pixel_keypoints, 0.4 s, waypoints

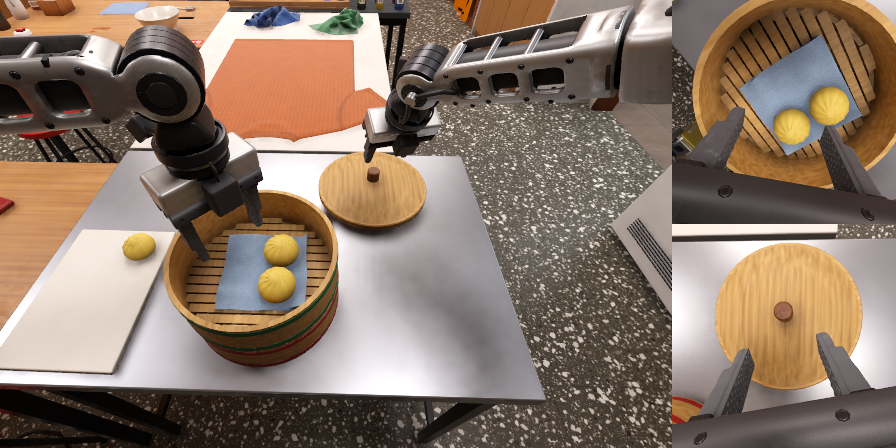R 95 -135 611, -9 24 97, 98 -17 13, 60. L -142 12 427, 0 65 76, 72 -53 45, 72. Base. Head 2 50. Camera 1322, 0 -64 -77

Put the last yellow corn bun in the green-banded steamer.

L344395519404476516346534513 B500500500
